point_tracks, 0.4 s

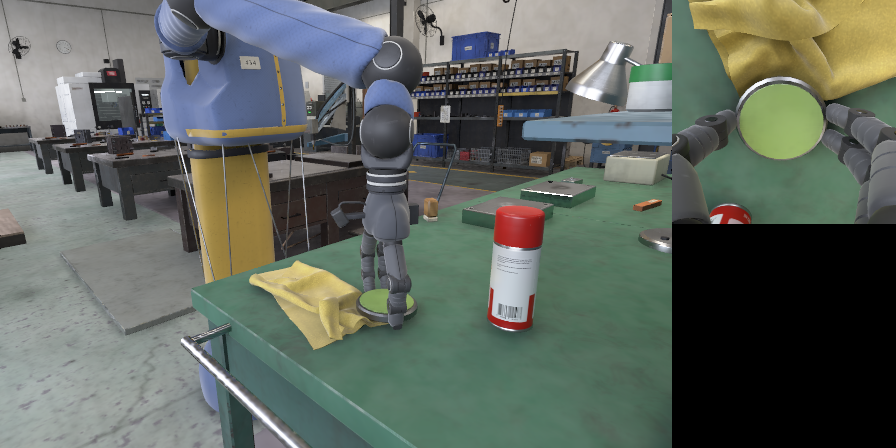R 81 118 674, 3 96 29, -14 -28 95, 91, tips 0 -61 176, 15 53 178, -15 53 178. Camera 1175, -3 -96 -28
0: (385.2, 225.2, 0.640)
1: (394.0, 312.0, 0.621)
2: (376.8, 281.3, 0.727)
3: (0.000, -0.061, 0.176)
4: (0.015, 0.053, 0.178)
5: (-0.015, 0.053, 0.178)

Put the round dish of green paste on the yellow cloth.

0: (385.0, 225.3, 0.640)
1: (394.9, 314.1, 0.616)
2: (375.8, 279.9, 0.733)
3: (0.000, -0.068, 0.176)
4: (0.015, 0.061, 0.178)
5: (-0.015, 0.062, 0.178)
